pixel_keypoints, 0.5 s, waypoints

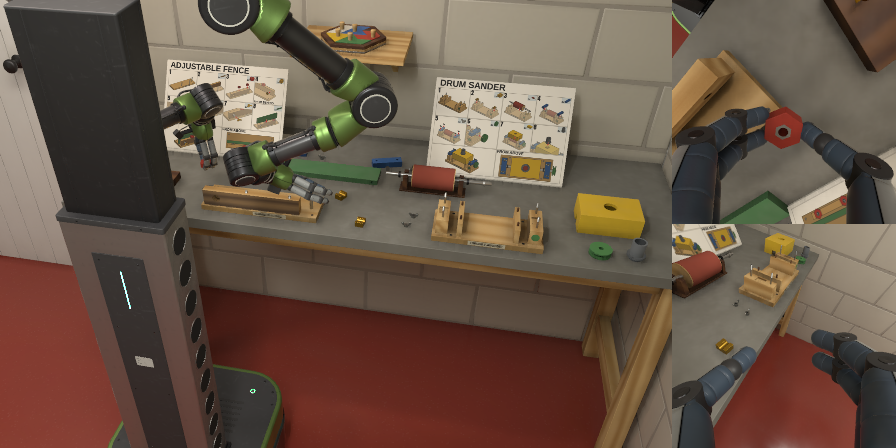R -35 -82 1651, 90 33 29, 18 32 -93, 50, tips 0 -34 145, 12 33 147, -12 33 147. L -390 -189 1946, 1 81 58, -51 -50 70, 26, tips 0 22 145, 12 -22 147, -12 -22 146. Base. Camera 1102, -1 -81 -59

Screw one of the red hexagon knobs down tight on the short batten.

R442426500483444502488458498t500500500i500500500m500500500 L395362461397414460401422464t500489496i500511497m500509497 B500500500
